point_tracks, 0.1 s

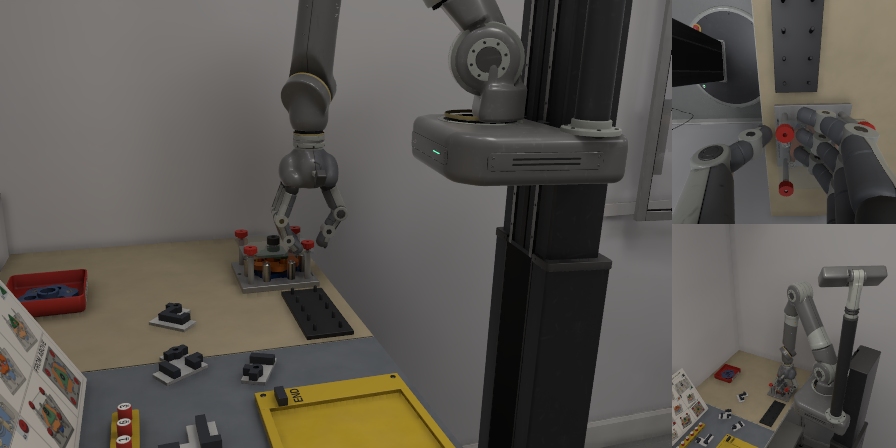R -54 25 1244, -2 96 28, -97 5 -22, 31, tips 0 -28 176, 30 26 178, 0 26 178, -30 26 178. Base. Camera 467, 2 -96 -28
0: (307.6, 175.5, 1.211)
1: (320.2, 235.5, 1.250)
2: (294.3, 236.8, 1.239)
3: (0.000, -0.028, 0.176)
4: (0.030, 0.026, 0.178)
5: (0.000, 0.026, 0.178)
6: (-0.030, 0.026, 0.178)
base: (0.000, 0.000, 0.000)

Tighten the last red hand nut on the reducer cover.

0: (307.6, 175.4, 1.212)
1: (317.5, 233.6, 1.262)
2: (296.8, 238.4, 1.229)
3: (0.000, -0.029, 0.176)
6: (-0.030, 0.025, 0.177)
